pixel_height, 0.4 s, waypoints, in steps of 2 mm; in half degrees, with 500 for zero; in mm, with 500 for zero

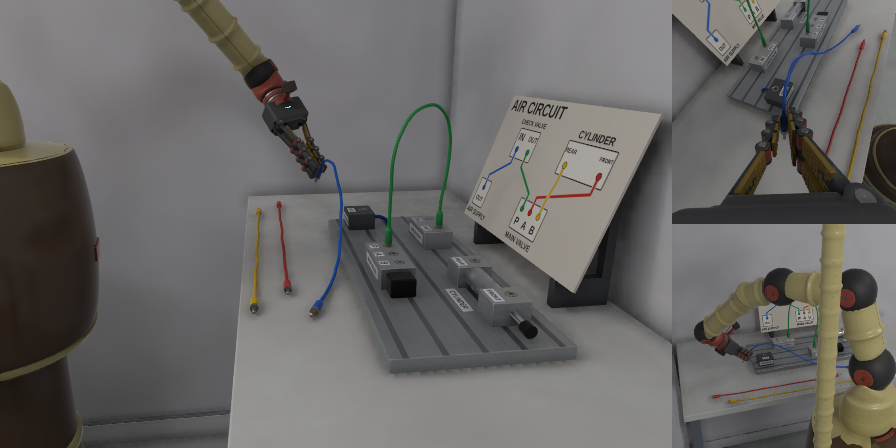R -45 223 1200, 49 71 -51, -81 15 -57, 12. Camera 1138, 0 29 96, 100 0 0

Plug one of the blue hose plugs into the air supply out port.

R332166459458480475488
